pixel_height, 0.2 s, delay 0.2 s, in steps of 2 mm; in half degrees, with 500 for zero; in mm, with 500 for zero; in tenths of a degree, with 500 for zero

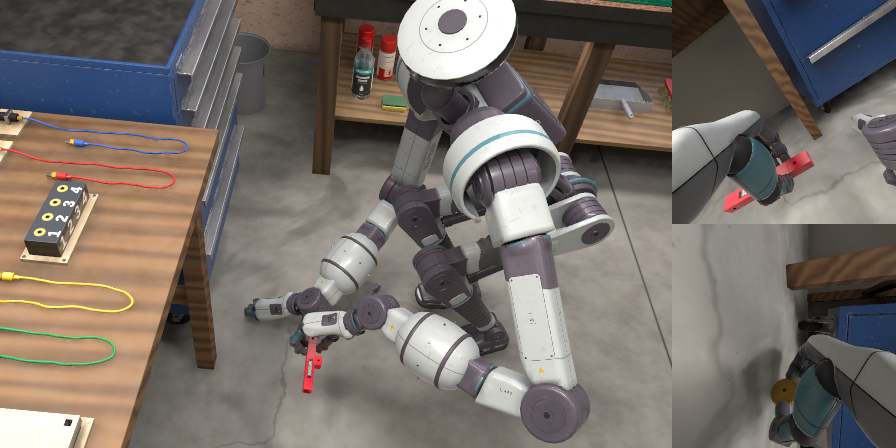R -107 1708 1288, -21 63 75, -96 1 -28, 24, tips 25 28 133, 25 88 135, 9 56 78. L 40 1457 967, -17 99 2, 98 17 -4, 16, tips 21 -40 152, 30 -76 154, 5 -76 153. Base. Camera 1734, 5 72 70, 100 -7 0

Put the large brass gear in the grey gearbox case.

R264303011500500500485t501510497i501489497m500500500 L311345139500500500485t502473490i499516494m501511495
